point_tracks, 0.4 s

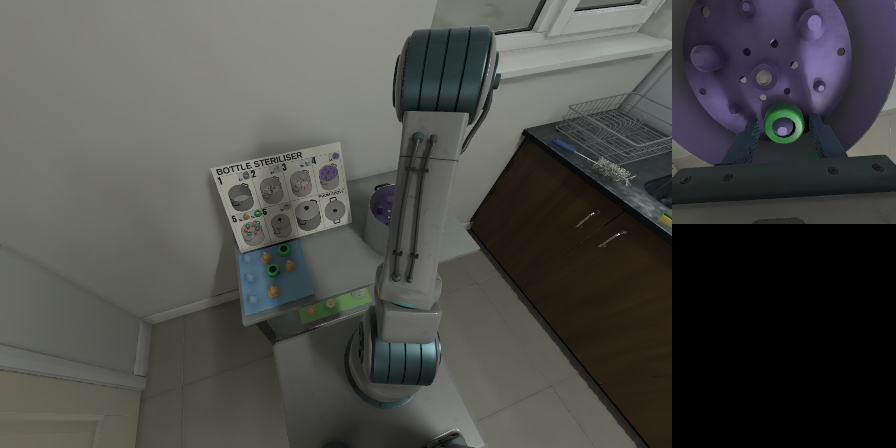R 221 2 806, 0 61 79, 99 -12 9, 56. Base. Head -18 52. Camera 781, 0 -61 -79
0: (414.8, 197.5, 0.711)
1: (393.6, 225.1, 0.803)
2: (417.0, 222.3, 0.810)
base: (0.000, 0.000, 0.000)
head: (-0.316, 0.915)

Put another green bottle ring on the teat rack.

0: (416.4, 183.1, 0.667)
1: (394.1, 214.1, 0.759)
2: (418.3, 211.3, 0.766)
head: (-0.317, 0.915)
